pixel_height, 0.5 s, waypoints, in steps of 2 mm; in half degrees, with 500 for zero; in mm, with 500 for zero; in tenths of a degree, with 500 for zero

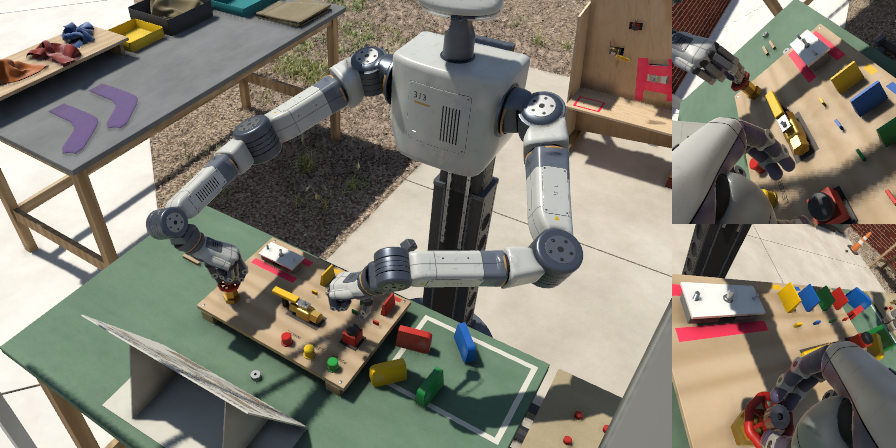R -292 1055 1036, -1 100 0, 100 1 9, 25, tips 15 27 124, 24 66 125, 6 67 126, -10 41 66, -21 39 60. L 7 1021 897, -1 100 0, 82 1 -57, 41, tips 15 -19 124, 24 -75 126, 7 -74 125, -10 -40 66, -22 -39 60. Base. Camera 2013, -2 65 76, 100 3 0

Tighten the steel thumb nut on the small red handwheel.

R227276479500500500489t500504500i500494500m500493499r500500500l500500500 L351308496500500500501t500500500i500500500m500500500r500500500l500500500 B500500500
